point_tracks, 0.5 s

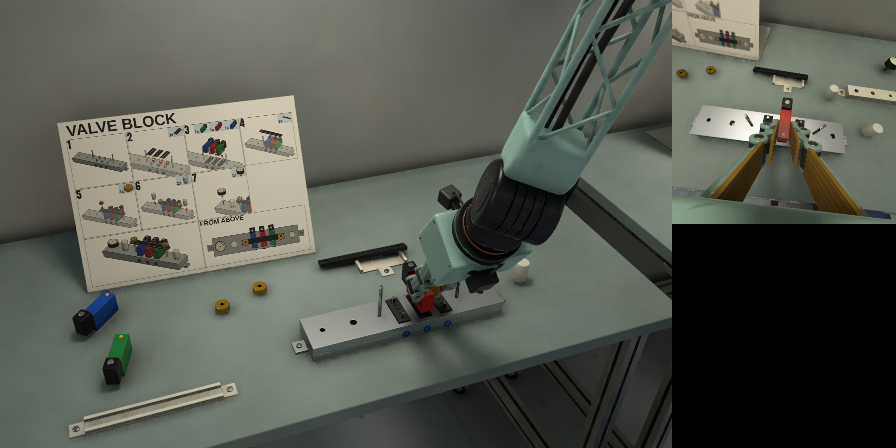R 147 102 1122, -19 38 91, 94 -19 28, 21. Camera 823, 1 -81 -58
0: (451.7, 261.6, 1.013)
1: (414.4, 288.5, 1.116)
2: (437.4, 283.1, 1.128)

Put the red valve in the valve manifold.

0: (451.7, 265.9, 1.018)
1: (420.0, 290.9, 1.124)
2: (431.4, 288.2, 1.130)
